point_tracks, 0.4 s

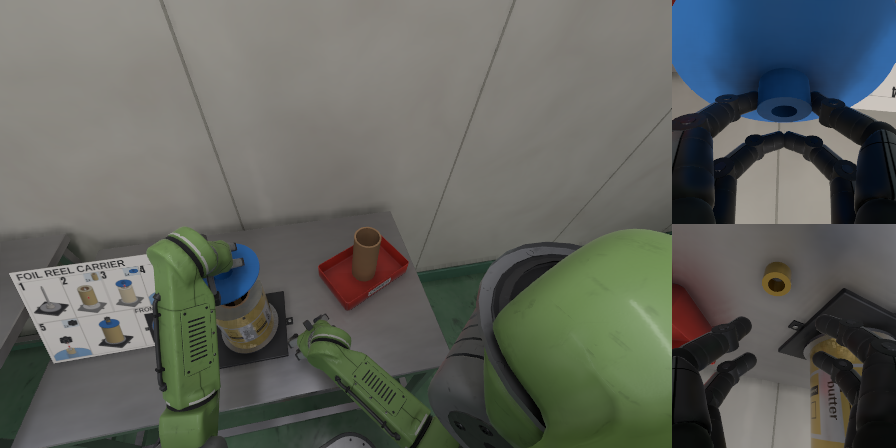R -73 310 822, -24 24 94, -79 51 -33, 53, tips 18 -35 146, 18 35 146, -18 35 146, -18 -35 146. L -272 84 680, -18 13 98, -95 23 -21, 35, tips 19 25 146, 18 -26 146, -18 -5 140, -18 5 140. Base. Camera 927, 0 -67 -74
0: (316.7, 339.1, 0.709)
1: (319.4, 325.1, 0.834)
2: (298.0, 341.7, 0.810)
3: (0.018, -0.035, 0.146)
4: (0.018, 0.035, 0.146)
5: (-0.018, 0.035, 0.146)
6: (-0.018, -0.035, 0.146)
10: (204.7, 258.6, 0.563)
11: (205.6, 262.2, 0.674)
12: (230.0, 256.3, 0.685)
13: (0.019, 0.025, 0.146)
14: (0.018, -0.026, 0.146)
15: (-0.018, -0.005, 0.140)
16: (-0.018, 0.005, 0.140)
base: (0.000, 0.000, 0.000)

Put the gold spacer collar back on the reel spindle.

0: (324.0, 345.7, 0.729)
1: (327.4, 332.5, 0.854)
2: (304.0, 343.7, 0.832)
3: (0.018, -0.035, 0.147)
10: (204.5, 258.4, 0.562)
11: (208.7, 261.3, 0.675)
12: (226.6, 256.9, 0.683)
13: (0.019, -0.007, 0.132)
14: (0.017, 0.017, 0.123)
15: (-0.018, 0.014, 0.128)
16: (-0.018, -0.014, 0.129)
